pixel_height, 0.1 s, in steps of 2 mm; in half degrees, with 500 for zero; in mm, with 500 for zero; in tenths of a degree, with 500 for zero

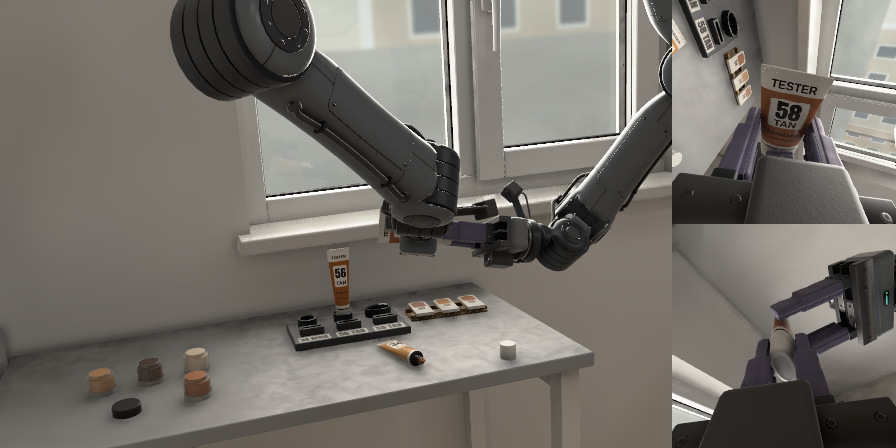R 145 239 1037, -95 -22 -22, 29 -38 -88, 23. L 106 227 1019, 7 33 94, 16 -94 32, 43. Base. Camera 1211, -2 20 98, 100 8 0

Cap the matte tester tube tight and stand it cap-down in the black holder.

R441231486499500500532 L417228492502500500490 B500500500
